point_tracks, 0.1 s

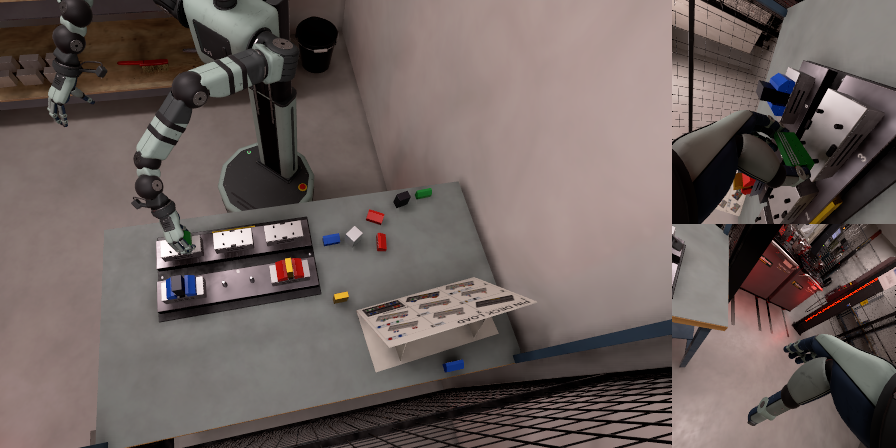R -740 -322 1129, -8 41 91, -56 73 -38, 81, tips 13 -10 103, 18 89 104, 3 90 105, -11 90 102. L -453 48 1190, 26 34 90, -20 -90 39, 50, tips 13 -9 105, 18 -71 106, 3 -72 105, -11 -65 102. Base. Camera 2129, 8 -41 -91
0: (52.9, 79.6, 1.020)
1: (90.8, 99.9, 1.148)
2: (62.2, 121.8, 1.109)
3: (0.013, -0.010, 0.103)
4: (0.018, 0.089, 0.104)
5: (0.003, 0.090, 0.105)
6: (-0.011, 0.090, 0.102)
10: (158.8, 225.7, 1.081)
11: (184.6, 228.5, 1.203)
12: (185.6, 249.8, 1.176)
13: (0.013, -0.009, 0.105)
14: (0.018, -0.071, 0.106)
15: (0.003, -0.072, 0.105)
16: (-0.011, -0.065, 0.102)
base: (0.000, 0.000, 0.000)

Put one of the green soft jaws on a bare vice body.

0: (52.8, 79.7, 1.020)
1: (90.8, 100.0, 1.148)
2: (62.2, 121.9, 1.109)
10: (159.4, 225.9, 1.085)
11: (185.3, 231.0, 1.204)
12: (185.9, 247.7, 1.182)
13: (0.015, -0.036, 0.099)
14: (0.017, -0.054, 0.104)
15: (0.004, -0.061, 0.104)
base: (0.000, 0.000, -0.001)
